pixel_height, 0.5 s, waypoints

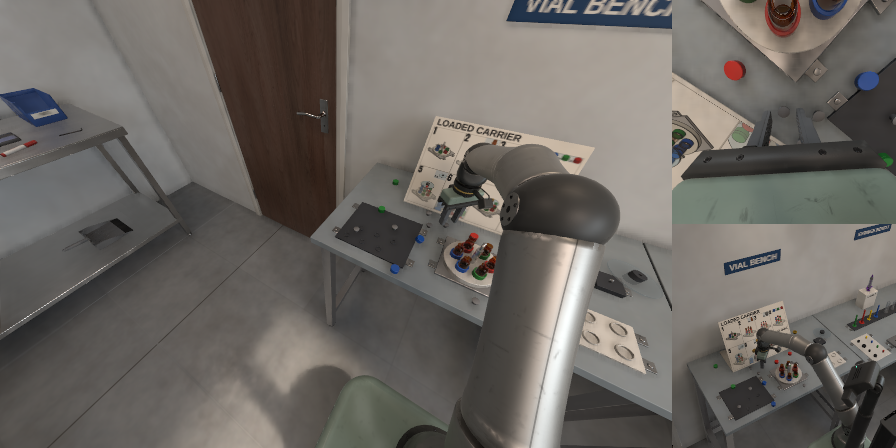R 370 522 518, 0 100 0, -97 0 -23, 35. Base. Camera 557, 0 72 69, 100 0 0

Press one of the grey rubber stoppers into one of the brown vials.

R446222021500500500500 B500500500
